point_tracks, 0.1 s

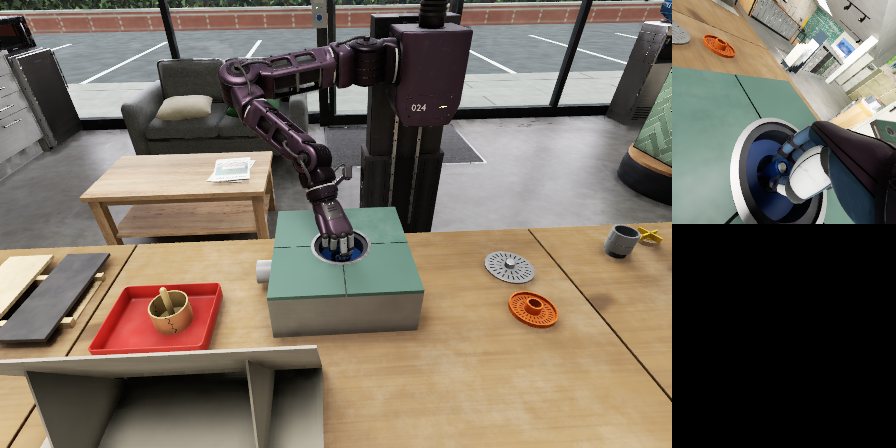R 9 60 765, 1 82 57, 45 50 -74, 12, tips 11 25 104, 20 51 106, 3 48 105, -8 36 47, -18 36 43. Base. Camera 567, -1 -82 -57
0: (339.0, 202.5, 0.697)
1: (336.0, 247.1, 0.777)
2: (342.8, 255.5, 0.754)
3: (0.011, 0.025, 0.104)
4: (0.020, 0.051, 0.106)
5: (0.003, 0.048, 0.105)
6: (-0.008, 0.036, 0.047)
7: (-0.018, 0.036, 0.043)
base: (0.000, 0.000, 0.000)

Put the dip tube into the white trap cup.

0: (339.1, 204.3, 0.700)
1: (337.2, 249.8, 0.776)
2: (341.6, 255.3, 0.761)
3: (0.021, 0.058, 0.087)
4: (0.016, 0.028, 0.095)
5: (0.004, 0.035, 0.097)
6: (-0.009, 0.035, 0.047)
